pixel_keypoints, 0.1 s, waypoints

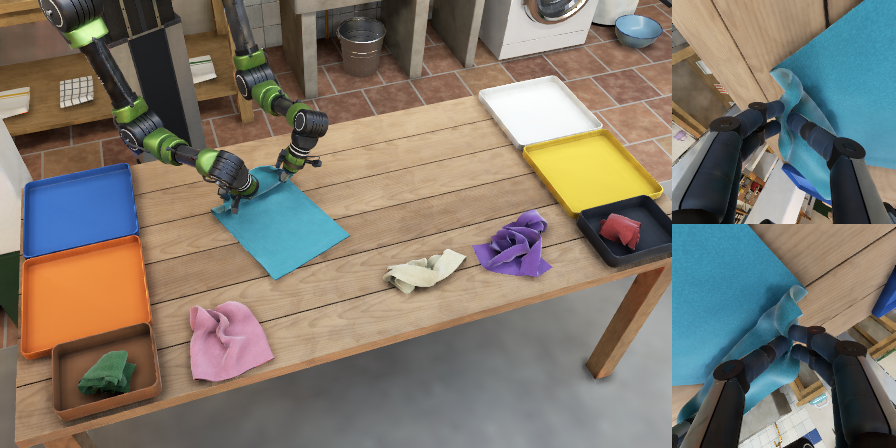R -303 -85 1838, -38 18 91, -91 -24 -33, 0, tips 0 -3 145, 12 12 146, -12 14 146. L -165 -167 1906, -38 19 90, -17 95 -27, 3, tips 0 11 145, 12 -8 148, -12 -9 147. Base. Camera 1393, 0 -67 -74

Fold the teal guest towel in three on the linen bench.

R417467503407476502400473502t500507497i500495498m500494498 L468425502451438502453432501t500491497i500508497m500508497 B500500500
